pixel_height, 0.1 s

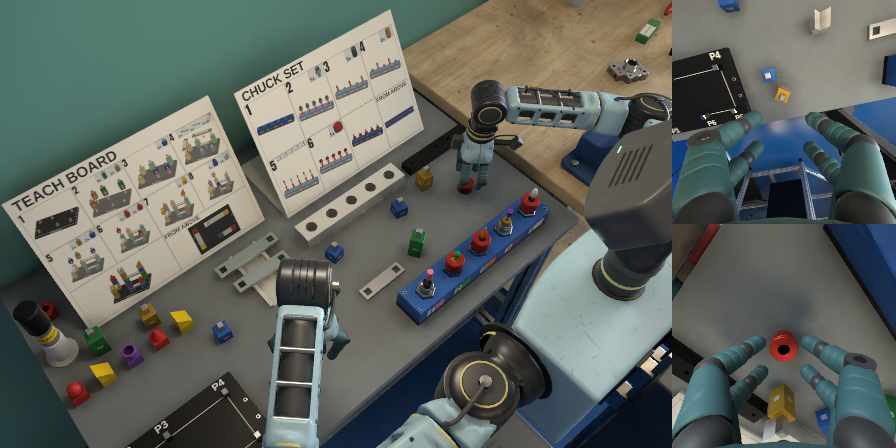R 300 1071 884, 0 100 0, -5 0 -100, 36, tips 18 -26 131, 19 26 131, -19 26 131, -19 -26 131. L -39 929 401, 0 100 0, 89 0 45, 44, tips 18 30 131, 19 -30 131, -19 -31 131, -19 30 131. Base. Camera 1119, 0 82 57, 100 0 0

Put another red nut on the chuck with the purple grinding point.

R467175045500500500499t500503500i500498500m500497500r500502500 L309351190t500501500i500500500m500500500r500500500 B500500500
